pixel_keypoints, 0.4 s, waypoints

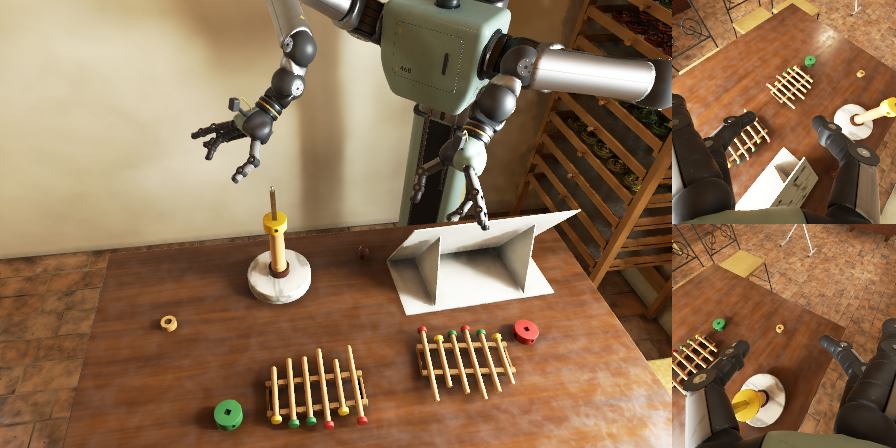R -251 -133 1103, -62 79 -1, -70 -54 47, 82, tips 0 -50 145, 23 102 129, 0 49 146, -23 103 129. L 197 -39 979, -50 86 5, -75 -46 47, 66, tips 0 43 145, 23 -103 129, 0 -41 147, -23 -102 129. Base. Camera 1036, 2 -73 -68

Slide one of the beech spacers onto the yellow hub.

R398400537379478536353442538t500500500i500500500m500500500r500500500 L628391500578455501616485498t500501500i500500500m500500500r500500500 B500500500
